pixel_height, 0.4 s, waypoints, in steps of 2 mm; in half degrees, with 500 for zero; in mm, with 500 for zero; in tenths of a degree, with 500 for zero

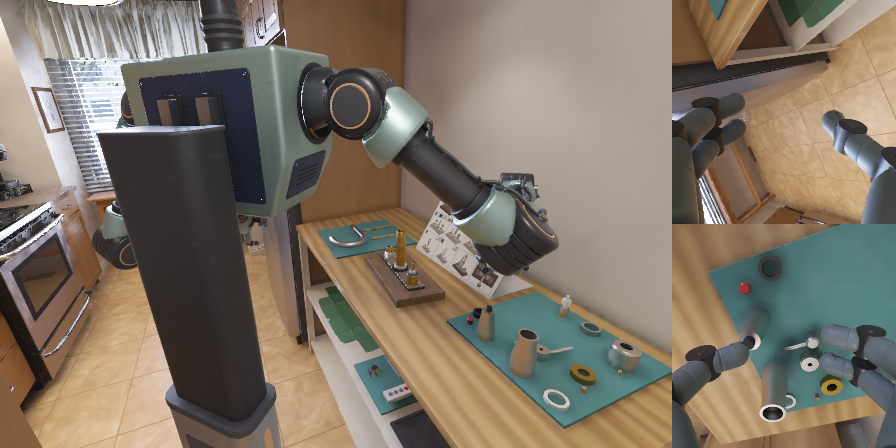R 422 458 755, 0 100 0, 99 0 11, 51, tips 0 -34 132, 12 34 133, -12 34 133. L -313 468 1124, 17 72 68, -22 70 -68, 60, tips 0 39 145, 12 -38 147, -12 -38 146. Base. Camera 1498, -2 37 93, 100 5 0

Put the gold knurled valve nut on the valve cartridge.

R561311504500516500501t500500500i500500500m500500500 L258232515t500500500i500500500m500500500 B500500500
